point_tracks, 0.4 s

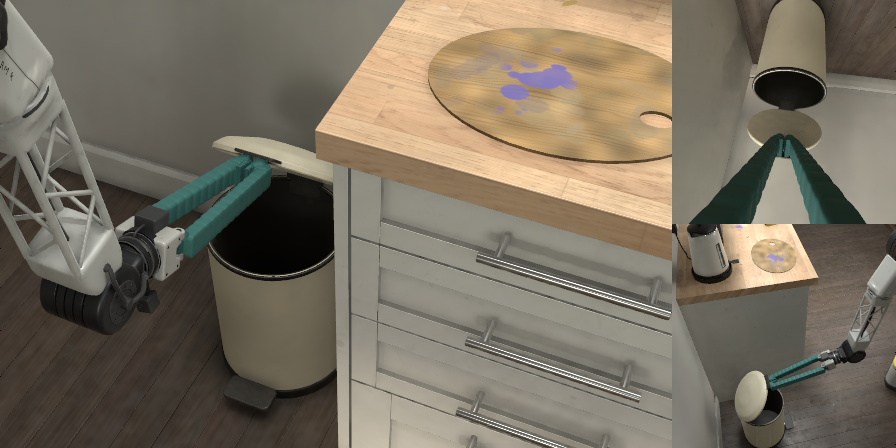R -135 -77 1533, 39 -38 84, -91 -28 29, 0. Camera 1564, -1 -70 -72
0: (209.3, 201.2, 1.432)
1: (253.4, 174.8, 1.530)
2: (241.9, 171.3, 1.536)

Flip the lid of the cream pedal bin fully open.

0: (218.4, 175.6, 1.436)
1: (261.9, 151.0, 1.533)
2: (250.0, 147.5, 1.539)
